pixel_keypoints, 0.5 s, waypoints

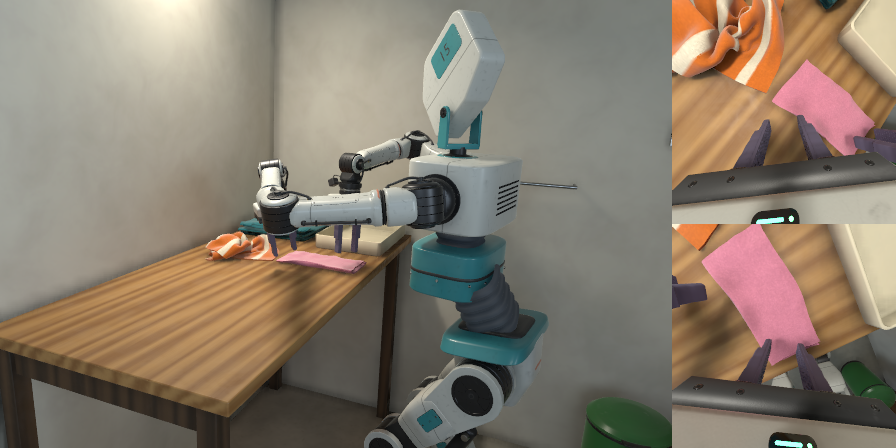R 32 75 1547, -6 98 17, 87 -4 49, 46. L -156 74 1528, 9 86 51, 90 -29 33, 49. Base. Camera 1290, 4 -97 -23

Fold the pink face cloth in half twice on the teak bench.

R511475518496532514518533510 L451484497469534489443539500
